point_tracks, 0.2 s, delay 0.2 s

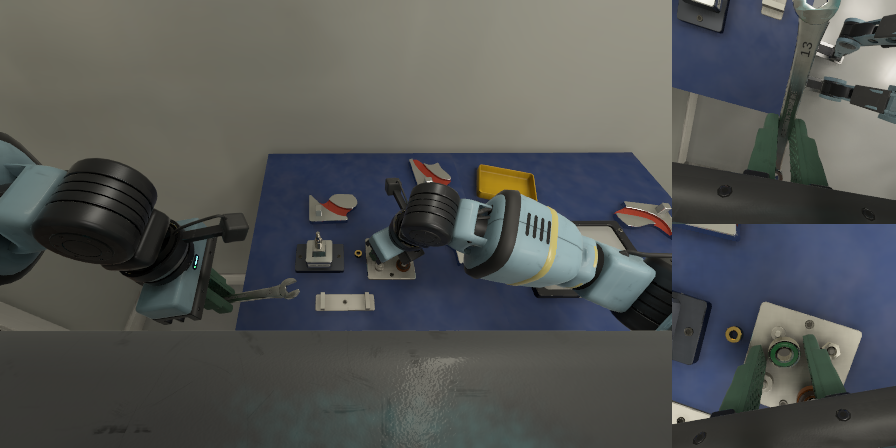R 98 54 615, -17 32 93, 87 -41 29, 36. L -160 107 426, 21 56 80, 7 81 -58, 12. Base. Head 0 54. Camera 551, 0 -59 -81
0: (405.2, 232.3, 0.503)
1: (371.5, 255.3, 0.607)
2: (393.9, 243.5, 0.623)
10: (167.5, 258.8, 0.330)
11: (220.8, 309.1, 0.417)
12: (224.3, 287.5, 0.435)
base: (0.000, 0.000, 0.000)
head: (0.000, 0.944)

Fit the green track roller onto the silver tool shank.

0: (405.2, 232.3, 0.503)
1: (374.5, 253.7, 0.609)
2: (390.9, 245.0, 0.621)
10: (167.4, 258.8, 0.330)
11: (221.5, 304.8, 0.420)
12: (223.6, 291.4, 0.432)
head: (0.000, 0.943)
